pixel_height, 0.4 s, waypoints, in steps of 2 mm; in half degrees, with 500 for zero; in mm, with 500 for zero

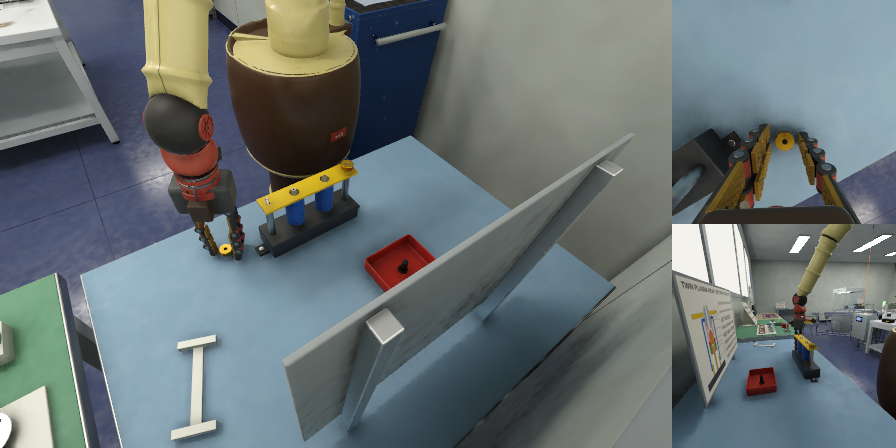R -198 534 386, 0 100 0, -100 0 -7, 36. Camera 1377, 3 76 64, 100 -4 0

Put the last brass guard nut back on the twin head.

R224245421500500500477
